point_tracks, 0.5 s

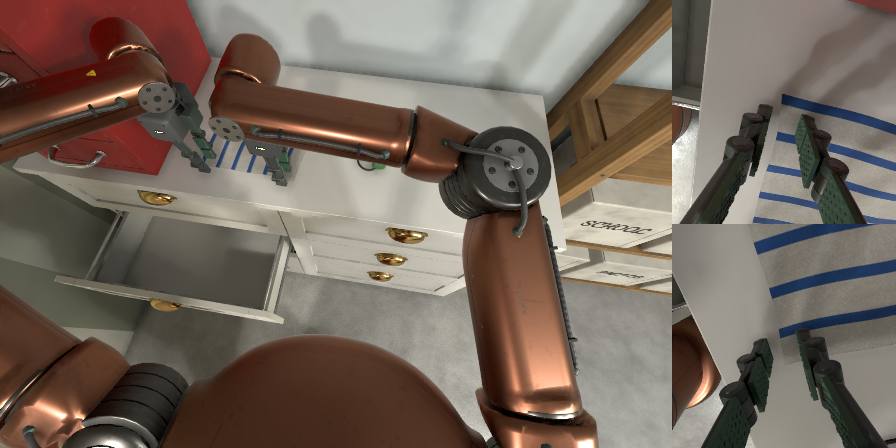R -122 -119 657, 0 37 93, 19 -91 36, 27. L -306 -153 671, 0 36 93, 18 -92 36, 27. Camera 588, 0 -39 -92
0: (270.6, 137.2, 0.545)
1: (279.0, 179.9, 0.648)
2: (284.3, 162.5, 0.665)
10: (177.6, 122.3, 0.560)
11: (207.4, 149.4, 0.680)
12: (200.4, 166.3, 0.663)

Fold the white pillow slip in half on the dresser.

0: (272.0, 141.1, 0.555)
1: (280.1, 182.5, 0.658)
2: (285.3, 165.2, 0.675)
10: (180.1, 126.4, 0.569)
11: (209.1, 152.3, 0.689)
12: (202.3, 169.1, 0.673)
